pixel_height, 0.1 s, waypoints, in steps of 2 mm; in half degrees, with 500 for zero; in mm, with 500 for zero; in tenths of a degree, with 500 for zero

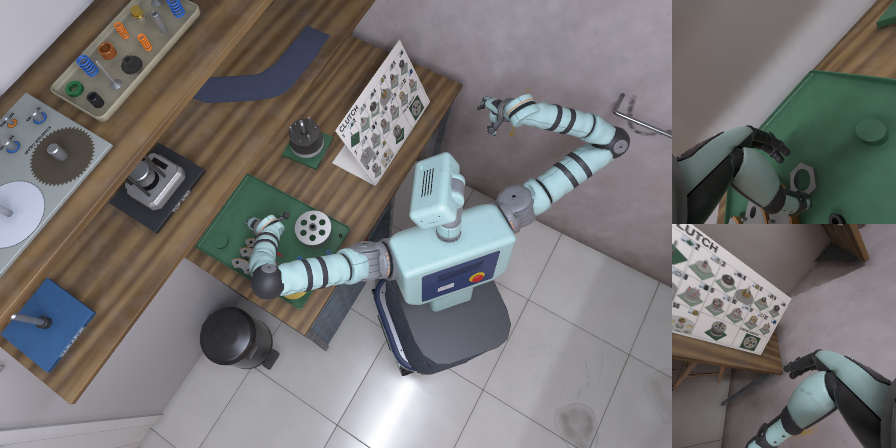R 368 1256 798, 0 100 0, -31 0 95, 81, tips 13 -10 103, 18 89 104, 3 89 105. L -395 1510 545, 0 100 0, 86 0 -51, 49, tips 13 -8 105, 20 -71 105, 6 -70 105. Base. Camera 2351, -8 93 35, 100 8 0

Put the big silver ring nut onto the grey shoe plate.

R487119548500500500500t500500500 L261232409500500500501t500500500i500500500m500500500 B500500500
